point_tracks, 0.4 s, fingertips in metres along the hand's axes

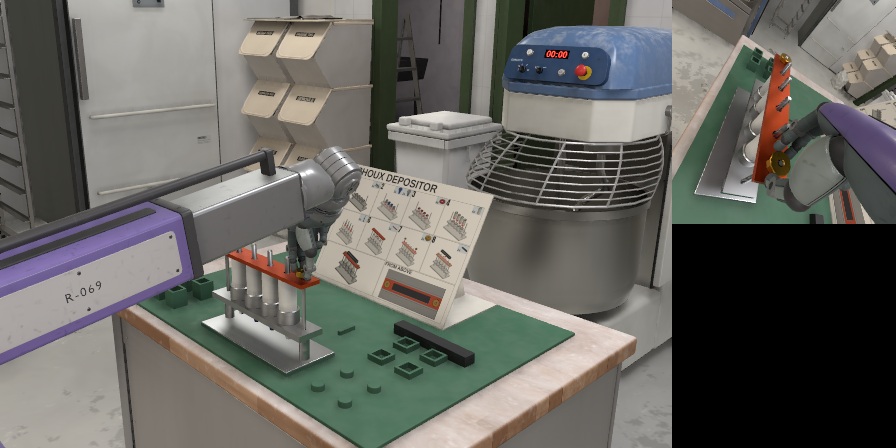R -60 81 1254, 0 95 30, -40 -27 87, 27, tips 15 27 122, 24 69 123, 6 68 123, -8 28 67, -17 31 57. Base. Camera 1550, 0 -95 -30
0: (301.3, 204.1, 1.219)
1: (306.8, 272.4, 1.234)
2: (297.4, 263.8, 1.275)
3 thumb: (0.015, 0.027, 0.122)
4 index: (0.024, 0.069, 0.123)
5 middle: (0.006, 0.068, 0.123)
6 ring: (-0.008, 0.028, 0.067)
7 little: (-0.017, 0.031, 0.057)
base: (0.000, 0.000, 0.000)

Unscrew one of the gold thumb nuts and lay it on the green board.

0: (301.2, 204.1, 1.219)
1: (296.4, 273.6, 1.228)
2: (306.8, 262.8, 1.280)
3 thumb: (0.015, 0.022, 0.122)
4 index: (0.024, 0.074, 0.123)
5 middle: (0.006, 0.073, 0.123)
6 ring: (-0.008, 0.030, 0.074)
7 little: (-0.018, 0.032, 0.067)
